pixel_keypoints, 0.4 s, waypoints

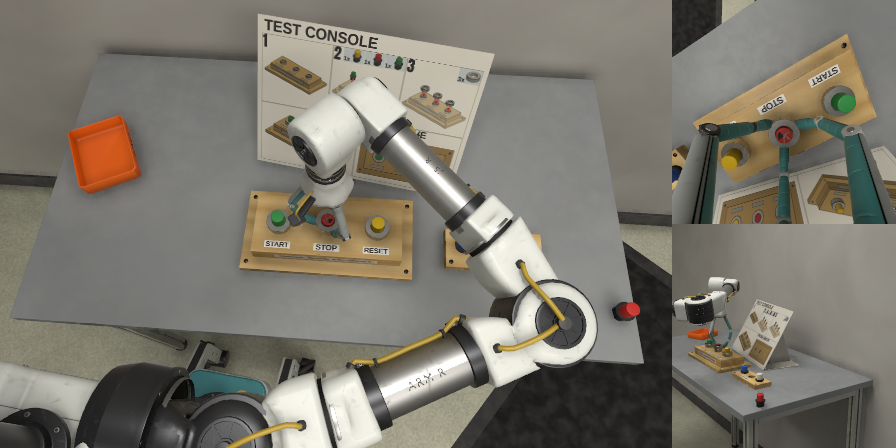R -15 -6 858, 0 38 93, -46 -82 34, 40, tips 0 -26 198, 23 13 198, -23 14 198. Base. Camera 871, 0 -38 -93

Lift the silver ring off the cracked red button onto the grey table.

R489435449496497459485467453t500532489i458476480m543475480 B500500500
